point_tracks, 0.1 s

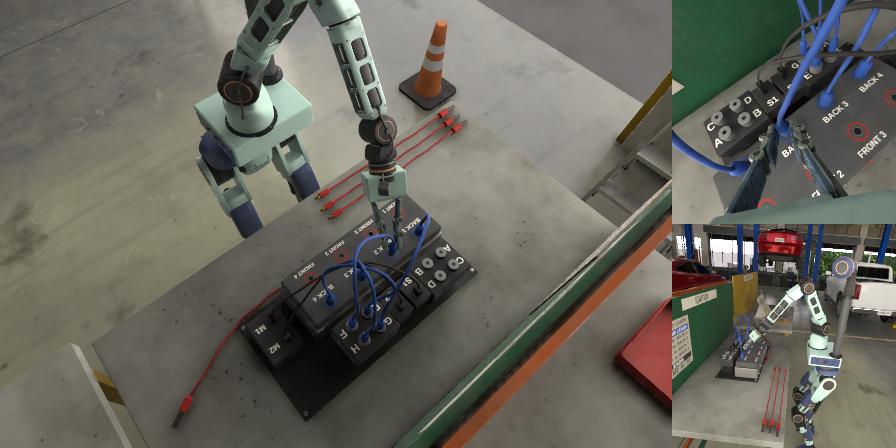R 138 43 1109, 16 91 38, -97 21 -11, 20. Base. Camera 1161, -1 -50 -87
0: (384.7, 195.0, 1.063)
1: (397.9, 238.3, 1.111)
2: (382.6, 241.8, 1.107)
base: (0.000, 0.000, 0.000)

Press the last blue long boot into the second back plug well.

0: (384.8, 196.8, 1.068)
1: (395.9, 240.4, 1.115)
2: (384.4, 243.0, 1.112)
